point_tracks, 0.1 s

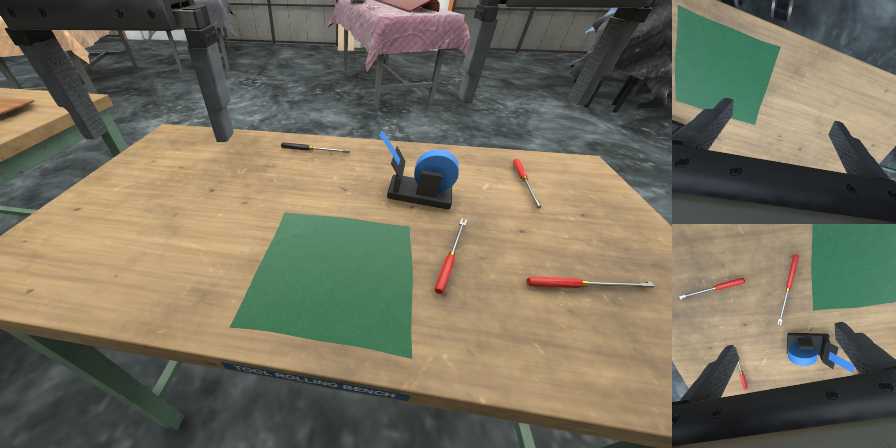R 204 -145 307, 0 73 68, -100 -3 3, 110. L -162 -89 254, 0 73 68, -100 -3 3, 110. Base. Camera 1209, 0 -73 -68
0: (592.1, -70.5, 0.226)
1: (585.8, 89.8, 0.305)
2: (463.0, 87.9, 0.309)
10: (68.8, -69.3, 0.173)
11: (83.8, 121.6, 0.256)
12: (225.9, 124.4, 0.252)
base: (0.000, 0.000, 0.000)

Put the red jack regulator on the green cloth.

0: (593.9, -61.2, 0.232)
1: (586.5, 92.9, 0.313)
2: (466.4, 90.8, 0.317)
10: (69.4, -69.5, 0.173)
11: (84.2, 121.3, 0.256)
12: (226.2, 124.0, 0.252)
